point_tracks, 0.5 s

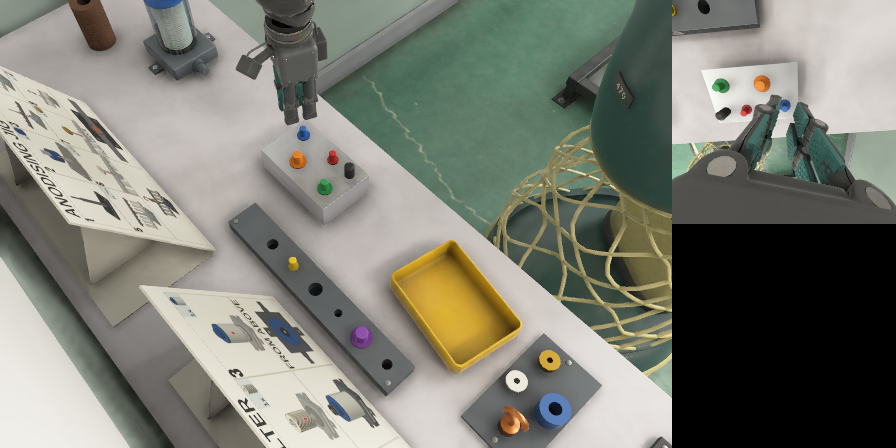R -61 -188 961, 1 51 86, -35 -81 48, 20. Camera 868, -1 -51 -86
0: (290.2, 46.1, 0.857)
1: (300.1, 112.8, 0.951)
2: (292.2, 94.9, 0.970)

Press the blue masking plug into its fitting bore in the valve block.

0: (330.2, 15.5, 0.814)
1: (341.3, 98.0, 0.898)
2: (323.0, 61.2, 0.936)
